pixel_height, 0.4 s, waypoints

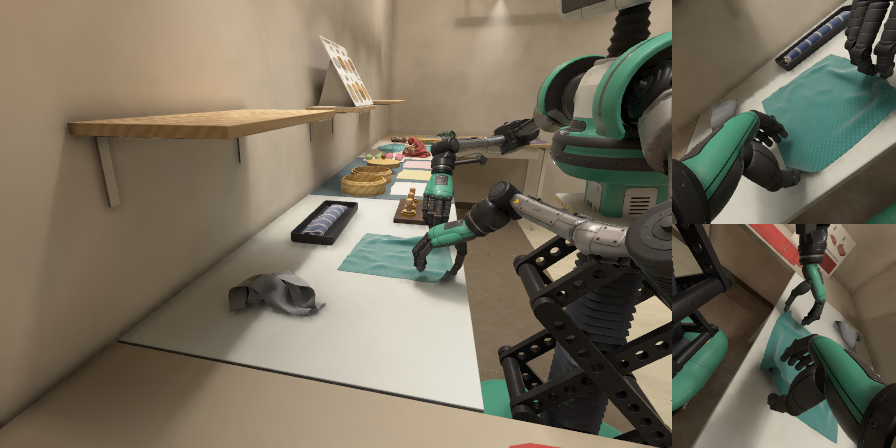R 296 339 978, 0 100 -1, -30 -1 -95, 55, tips 15 13 124, 21 82 125, 4 83 125, -13 82 122, -27 84 109. L 235 371 772, -5 99 16, 91 11 -39, 53, tips 15 -13 125, 21 -81 125, 4 -81 125, -13 -81 121, -27 -84 110. Base. Camera 406, 0 33 94, 100 0 0

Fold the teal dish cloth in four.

R434216079500552500498t500501500i500499500m500498500r500500500 L436250075493501498500t500500500i500500500m500500500r500500501l500500500 B500500500
